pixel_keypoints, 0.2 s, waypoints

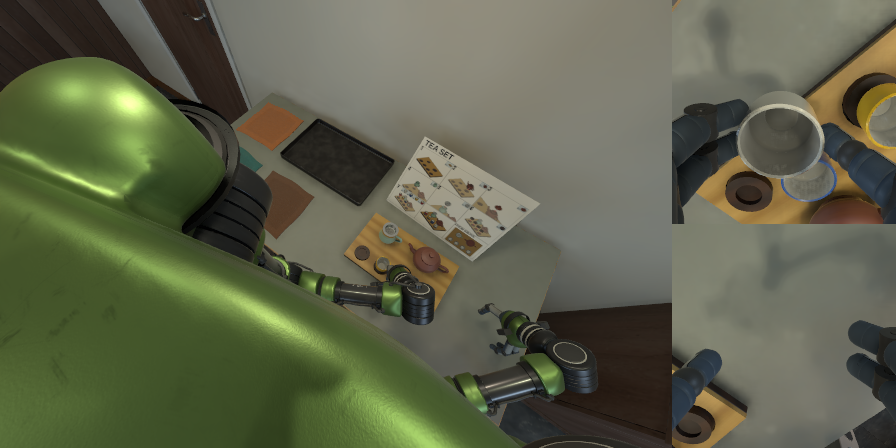R 476 323 714, 0 41 91, 20 89 -40, 81, tips 0 -50 146, 12 48 146, -12 48 146. L 181 211 767, -1 42 91, -9 -90 42, 43, tips 0 29 145, 12 -30 146, -12 -31 147. Base. Head 37 65. Camera 892, 0 -42 -91

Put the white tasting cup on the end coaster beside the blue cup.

R689681478652648485666709476t500500500i500500500m500500500 L576586493564586490567608498t500491498i500507499m500508499 B500500500
